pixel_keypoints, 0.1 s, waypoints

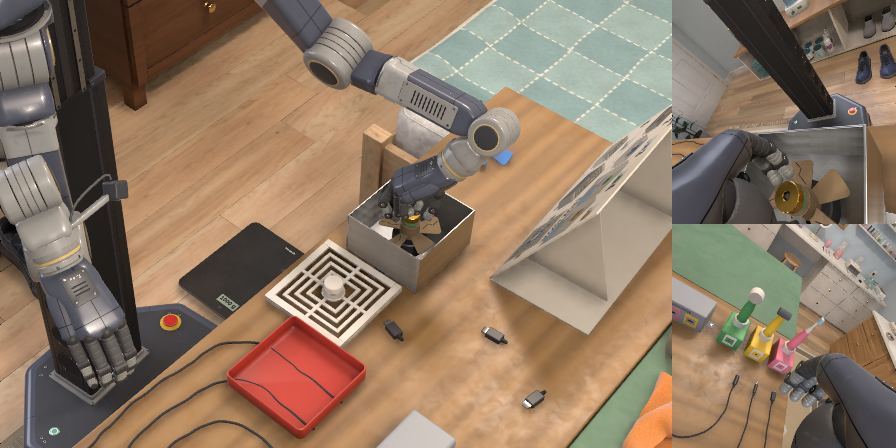R -292 160 1431, -2 68 73, 61 59 -53, 62, tips 14 8 125, 21 85 125, 4 86 125, -12 86 122, -28 88 109. L 130 -19 1911, -2 69 73, 100 6 -2, 38, tips 15 -20 124, 24 -73 125, 6 -73 125, -10 -41 66, -21 -39 59. Base. Camera 1465, 2 -68 -73

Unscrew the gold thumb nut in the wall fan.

R259595500255653501291718499t500500500i500500500m500500500r500501500 L580406499590483499558481499t500497500i500502500m500502500r500500500l501500499 B500500500
